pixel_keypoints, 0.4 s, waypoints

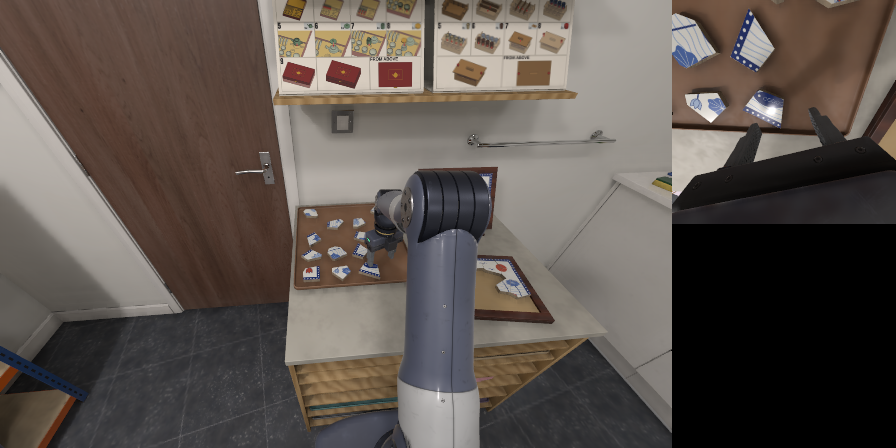R 148 114 811, 1 77 63, 90 -28 33, 70. Base. Camera 1492, 0 -77 -63

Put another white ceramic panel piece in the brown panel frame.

R509517509500569493516545522 B500500500
